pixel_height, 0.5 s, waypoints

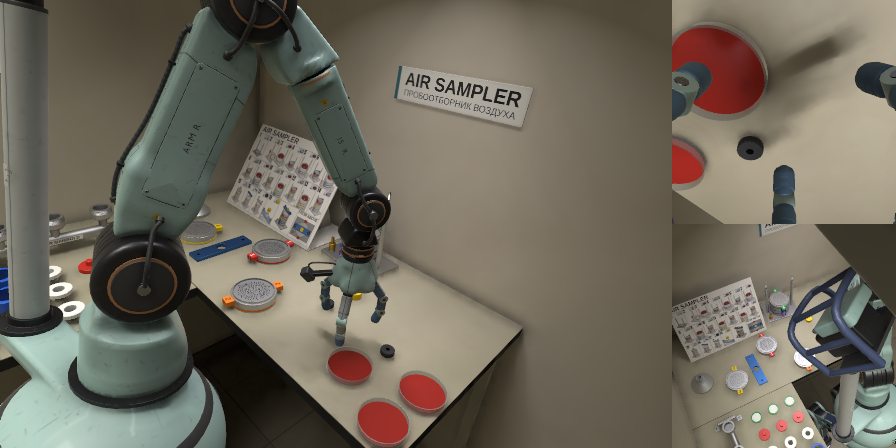R 76 515 637, 0 100 1, 26 -1 97, 102, tips 0 -59 147, 51 29 147, -51 29 147. Base. Camera 586, 4 43 90, 99 -10 0

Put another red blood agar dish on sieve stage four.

R347347053499510500501t500499500i500500500m500500500 B500500500
